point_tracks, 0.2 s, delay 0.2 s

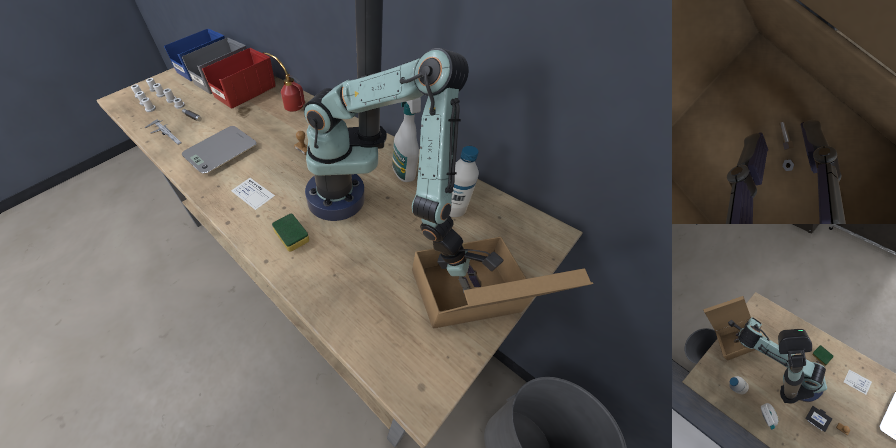R 302 141 717, 55 68 48, -43 72 -55, 27. Camera 701, -8 -63 -77
0: (452.0, 252.0, 0.659)
1: (475.0, 278.4, 0.730)
2: (470.7, 296.3, 0.704)

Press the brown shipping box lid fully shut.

0: (461.6, 231.5, 0.574)
1: (486.1, 267.3, 0.638)
2: (484.9, 275.9, 0.627)
